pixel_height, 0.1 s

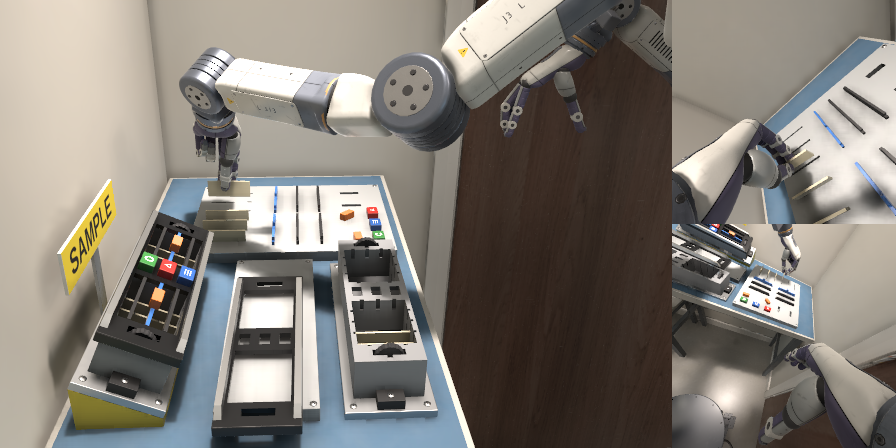R 360 332 1071, 9 98 -18, -97 13 20, 96, tips 15 -12 123, 21 106 124, 4 106 125, -13 107 122, -28 104 102. L -182 413 1016, -9 100 0, 6 0 -100, 0, tips 15 -40 124, 23 -53 126, 6 -54 125, -10 -42 56, -22 -41 52. Base. Camera 470, 0 44 90, 100 -1 0

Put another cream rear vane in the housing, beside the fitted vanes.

R543127138 L229174074500500500501t502487496i499508497m500505498r500498499l500499499 B500500500
